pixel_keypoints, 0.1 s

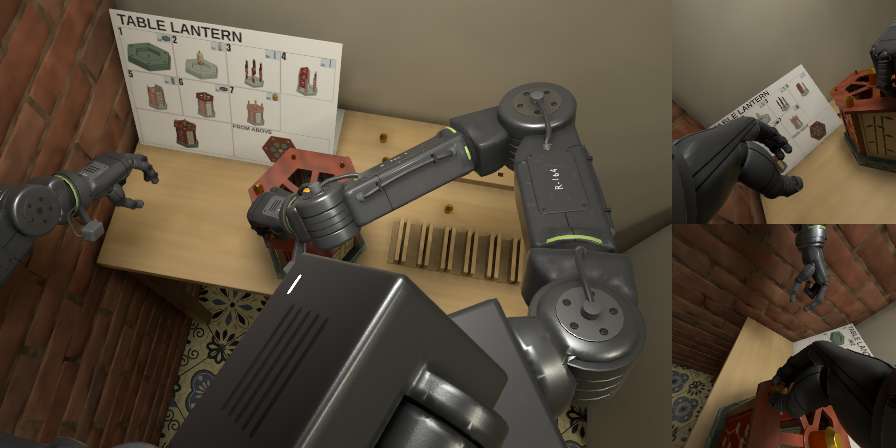R -101 14 879, -1 34 94, -86 -48 17, 10, tips 13 26 105, 20 48 106, 5 50 105, -9 34 53, -18 33 48. L -306 -54 876, 27 28 92, -37 92 -17, 30, tips 13 -17 105, 20 -60 106, 5 -60 105, -8 -34 56, -18 -33 50. Base. Camera 1063, 0 -34 -94

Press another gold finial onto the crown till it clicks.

R428469501441516502431507500t501504499i500498499m500499499r500500500l500500500 L257405500302467500314429500t500500500i500500500m500499500r500500500l500500500 B500500500
